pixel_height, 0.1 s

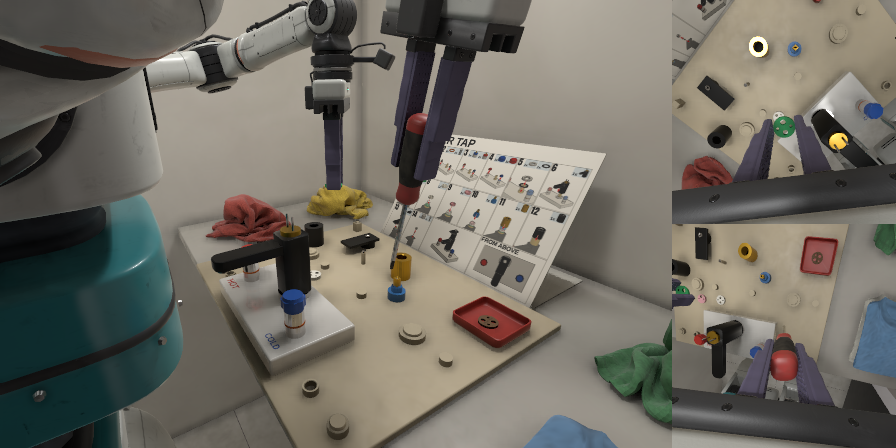R 85 79 390, -11 98 18, 52 21 -83, 29. L -5 157 618, 0 100 0, -10 0 -99, 30. Base. Camera 382, -1 36 93, 100 2 0

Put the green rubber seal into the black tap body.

R413160303500500500472 L326179230500486500494 B500500500
